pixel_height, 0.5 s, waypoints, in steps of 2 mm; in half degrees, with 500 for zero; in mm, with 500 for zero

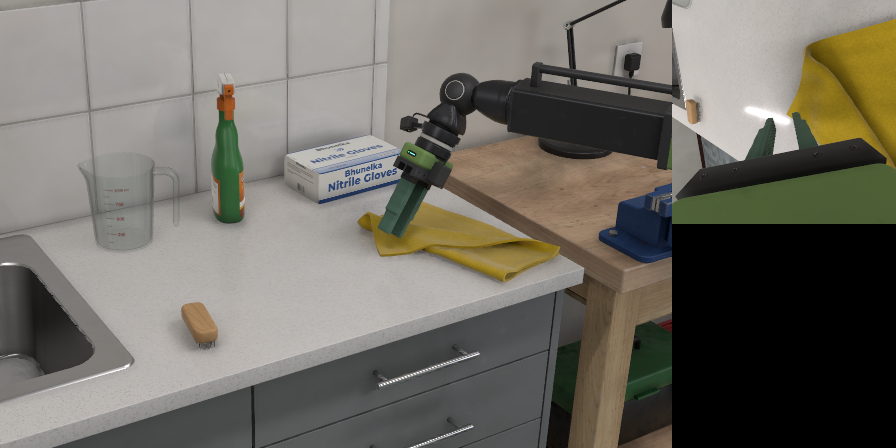R 113 815 1758, -44 86 -28, 53 49 69, 31. Camera 1777, 1 42 91, 100 -2 0

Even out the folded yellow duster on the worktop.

R377231476508493496500
